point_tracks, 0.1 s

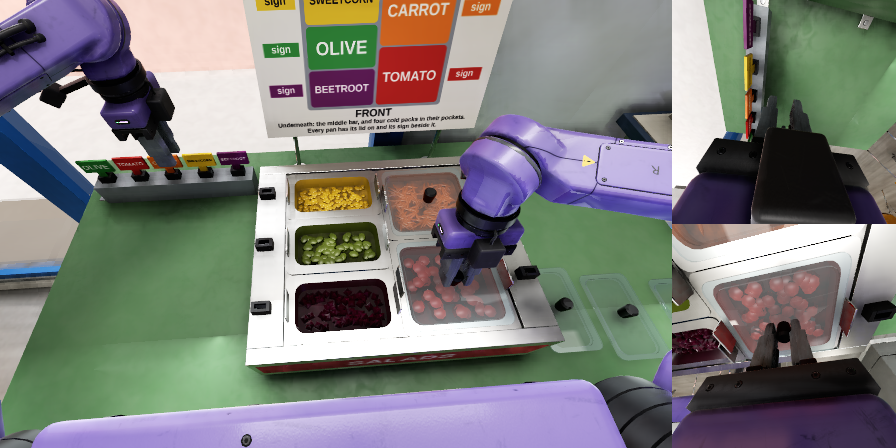R 184 78 479, 1 69 72, 100 -6 4, 21. L -291 -122 536, 0 52 85, 7 85 -52, 21. Base. Head -4 58. Camera 1362, 0 -53 -85
0: (479.7, 218.8, 0.393)
1: (441.7, 274.6, 0.478)
2: (467.7, 272.8, 0.480)
10: (126.3, 90.4, 0.434)
11: (163.4, 161.1, 0.526)
12: (168.6, 143.6, 0.547)
base: (0.000, 0.000, 0.000)
head: (-0.071, 1.012)

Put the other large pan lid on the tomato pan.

0: (477.9, 221.3, 0.398)
1: (447.1, 275.6, 0.484)
2: (459.7, 274.7, 0.485)
10: (126.3, 90.4, 0.434)
11: (163.5, 161.1, 0.525)
12: (168.6, 143.6, 0.547)
head: (-0.071, 1.010)
